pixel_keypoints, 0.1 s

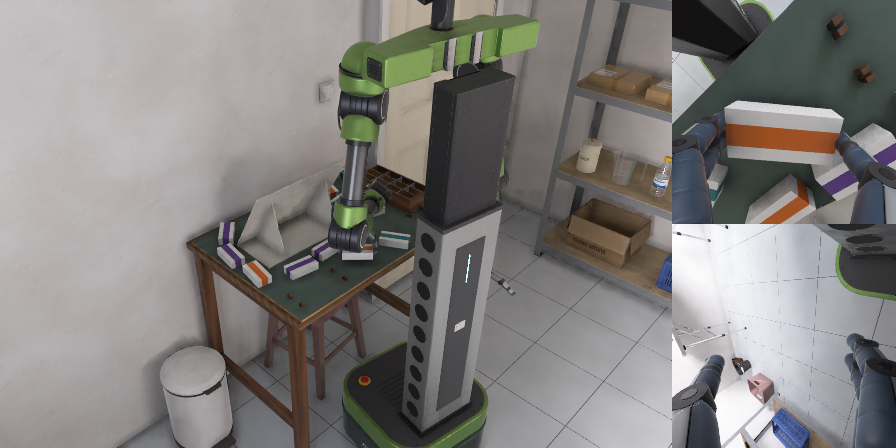R 585 263 2298, 51 86 6, -56 27 78, 126, tips 0 -75 146, 12 74 147, -12 74 147. L 75 91 2235, 2 85 52, -100 2 1, 104, tips 0 59 146, 12 -62 147, -12 -62 147. Base. Camera 2168, 0 -83 -55

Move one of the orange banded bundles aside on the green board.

R641563500673599500643610500t500500500i500500500m500500500 L520502505505544505535543506t500477501i500521502m500520502 B500500500
